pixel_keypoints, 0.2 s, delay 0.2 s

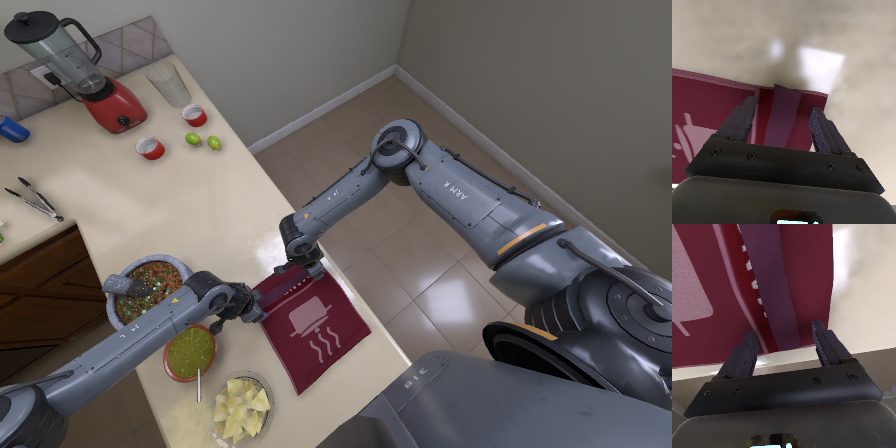R -82 143 820, 0 36 93, -59 -75 29, 75. L -253 260 775, 0 36 93, -59 -75 29, 75. Base. Camera 839, 0 -36 -93

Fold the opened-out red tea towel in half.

R470547471482576476467545473 L404616469 B500500500
